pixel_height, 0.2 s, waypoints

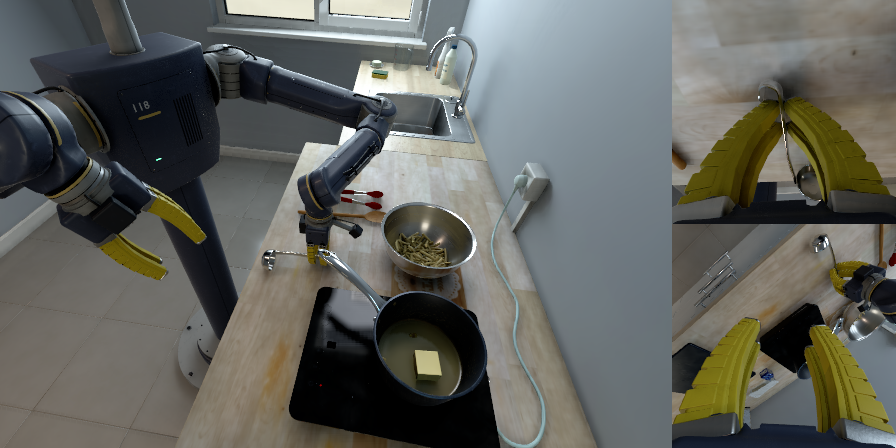R -239 386 334, 37 91 17, 67 -39 64, 57. L -21 662 556, 0 100 1, -12 1 -99, 1. Camera 675, 3 69 72, 100 -4 0

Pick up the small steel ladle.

R177249289500500500499 L318258015500500500499
